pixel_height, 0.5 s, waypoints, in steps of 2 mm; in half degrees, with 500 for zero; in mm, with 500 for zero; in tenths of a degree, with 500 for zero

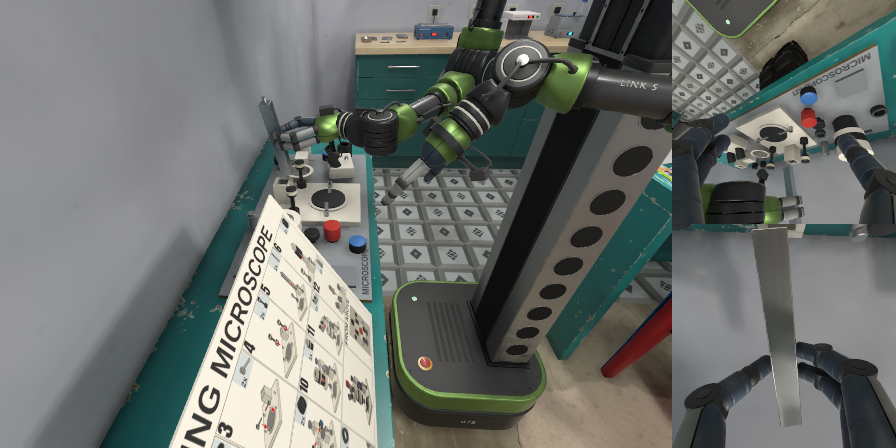R -134 289 706, -99 16 1, 1 10 -100, 18, tips 0 -18 144, 12 17 146, -12 18 146. L 132 316 522, -36 87 34, -68 0 -73, 109, tips 0 64 146, 12 -63 147, -12 -62 147. Base. Camera 1279, -1 62 79, 100 2 0

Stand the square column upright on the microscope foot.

R281136492490500518486t500526488i500475488m500476489 L408183481500500500499t500499500i500500500m500500500 B500500500
